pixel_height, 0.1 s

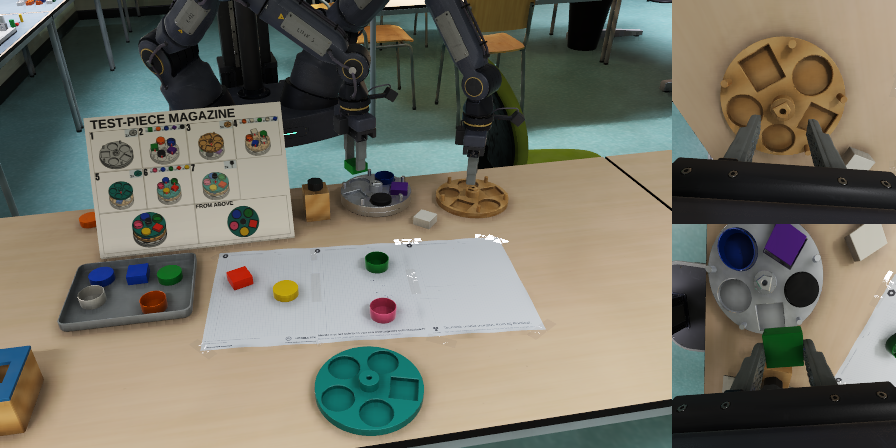R 25 590 1211, 0 100 0, 45 0 -89, 40. L 303 650 1245, 0 100 0, -28 0 -96, 50. Base. Camera 722, -2 53 85, 100 3 0

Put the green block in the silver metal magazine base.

R354164109500500500497 L471173072
